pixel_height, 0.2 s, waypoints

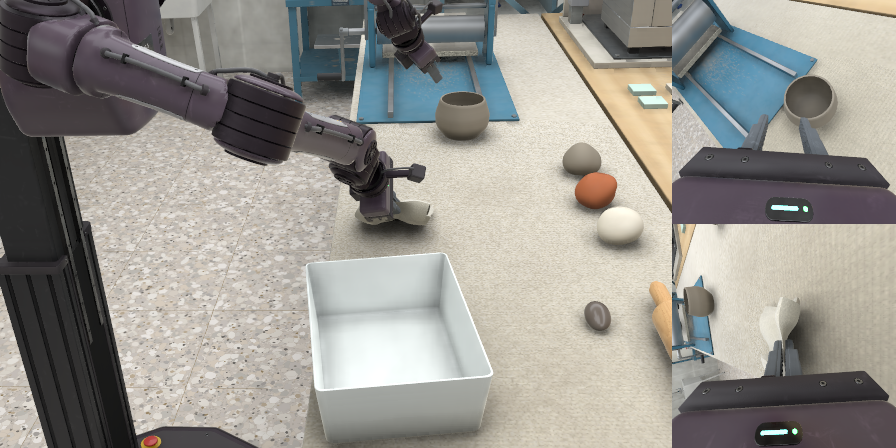R 76 655 1270, 34 72 61, -5 66 -75, 4. L 192 552 1741, 41 72 56, 49 34 -80, 45. Camera 721, -2 48 88, 100 5 0

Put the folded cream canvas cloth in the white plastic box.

R392225042498501499496 L429070169500501500500
